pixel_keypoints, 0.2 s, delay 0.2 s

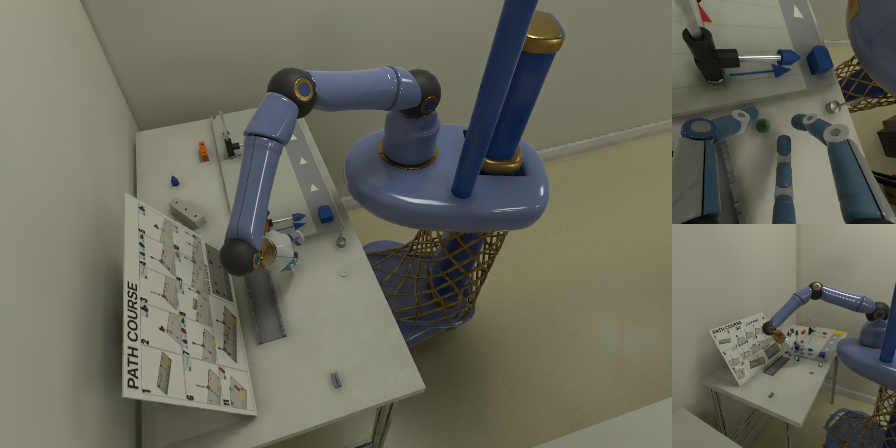R -107 58 1014, 28 -1 96, 92 29 -26, 36, tips 0 -41 147, 16 9 149, -16 9 149. Base. Camera 868, -1 -64 -77

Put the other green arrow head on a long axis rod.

R434542507447532505462540508t500500500i491495497m508495497 B500500500
